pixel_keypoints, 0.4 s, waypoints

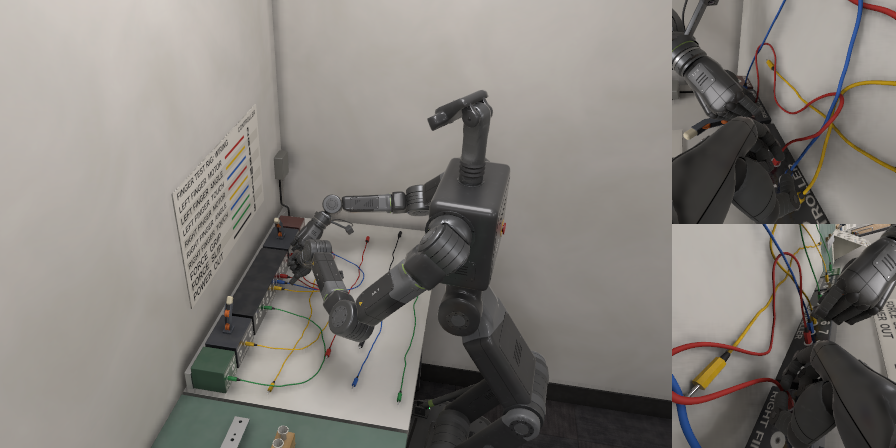R -137 115 2220, -59 59 56, -22 55 -81, 0, tips 20 36 106, 20 54 108, 7 44 64, -10 42 57, -22 41 51. L -144 184 2067, -62 67 40, -20 36 -91, 8, tips 18 -30 107, 18 -64 108, 6 -43 74, -10 -40 66, -21 -39 60. Base. Camera 1296, -1 -85 -53

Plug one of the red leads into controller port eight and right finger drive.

R488507495469533497468541493t497493501i498510500m500499510r500498509l501497508 L489556491465598482465589486t500501500i500500500m500500500r500500500l500500500 B500500500
